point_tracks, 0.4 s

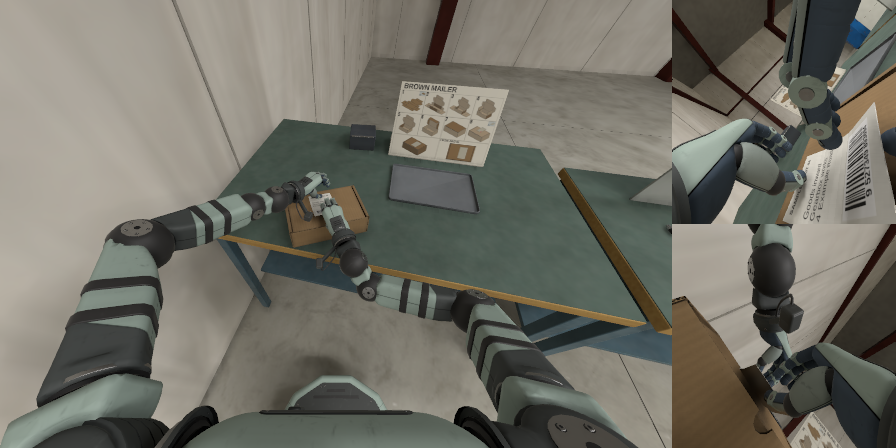R -29 -39 686, -19 -30 93, -29 -89 -35, 18, tips 13 24 104, 17 54 105, 3 55 105, -10 55 102. L -44 -114 756, 34 17 92, -49 87 2, 29, tips 13 -19 105, 17 -61 106, 3 -61 105, -10 -61 102. Base. Head 0 50. Camera 1468, 0 -64 -77
0: (332.6, 222.0, 0.573)
1: (327.3, 215.9, 0.692)
2: (323.6, 204.6, 0.679)
3: (0.013, 0.024, 0.104)
4: (0.017, 0.054, 0.105)
5: (0.003, 0.055, 0.105)
6: (-0.010, 0.055, 0.102)
10: (305.6, 176.4, 0.645)
11: (318.5, 195.6, 0.756)
12: (325.7, 182.8, 0.755)
13: (0.013, -0.019, 0.105)
14: (0.017, -0.061, 0.106)
15: (0.003, -0.061, 0.105)
16: (-0.010, -0.061, 0.102)
base: (0.000, 0.000, 0.000)
head: (0.002, 0.873)

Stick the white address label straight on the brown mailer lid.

0: (340.9, 231.3, 0.537)
1: (333.2, 223.7, 0.656)
2: (329.4, 211.7, 0.643)
10: (305.7, 178.7, 0.650)
11: (317.1, 199.8, 0.762)
12: (326.6, 183.2, 0.761)
13: (0.013, -0.003, 0.105)
15: (0.003, -0.060, 0.105)
16: (-0.010, -0.062, 0.102)
head: (0.000, 0.872)
